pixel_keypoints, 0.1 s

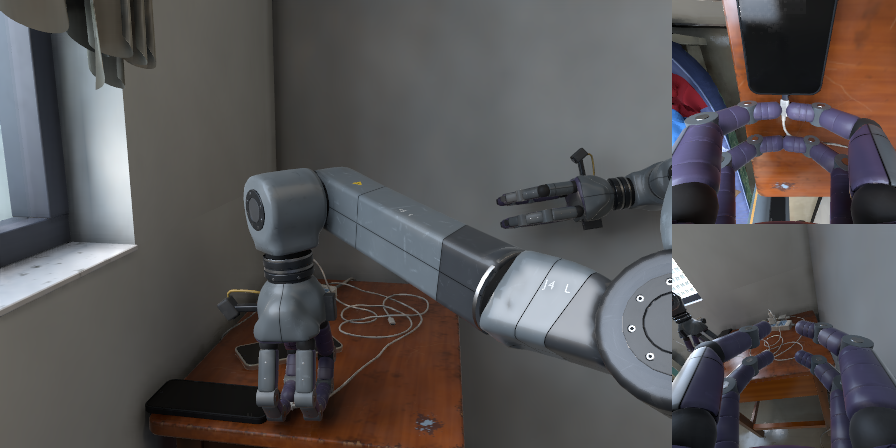R 325 -24 1075, -98 16 12, 13 6 99, 29, tips 22 -25 176, 22 24 176, -22 24 176, -22 -24 176. L -41 236 726, 8 98 20, 19 -22 96, 4, tips 22 11 155, 22 -12 156, -22 -8 155, -22 7 155. Camera 1132, 0 -98 -21

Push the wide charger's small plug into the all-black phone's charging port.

R738463500674477497670481502t500500500i500500500m500500500r500500500 L454643500465770497461783503t500494497i500510494m500508495r500492495
